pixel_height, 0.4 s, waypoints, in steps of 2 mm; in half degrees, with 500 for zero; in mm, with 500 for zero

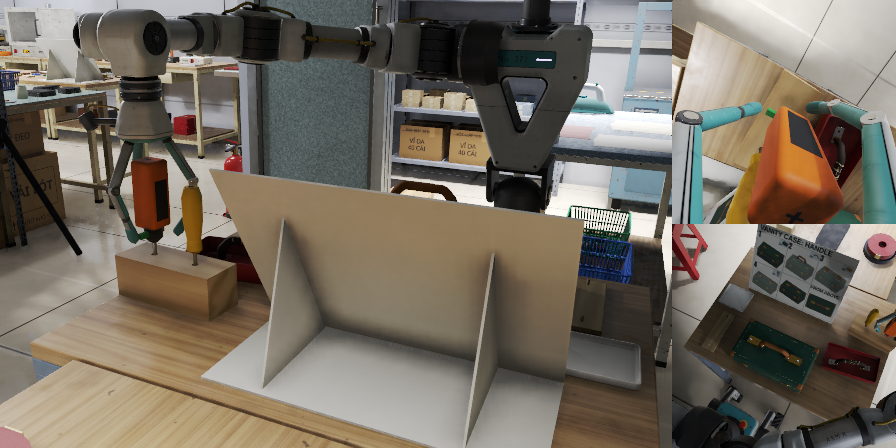R -287 326 923, 0 100 0, 46 0 89, 64, tips 0 -39 200, 33 19 199, -33 19 199. Camera 1222, 0 32 95, 100 -1 0

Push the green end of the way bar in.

R154226448500500500501t500500500i500500500m501500500
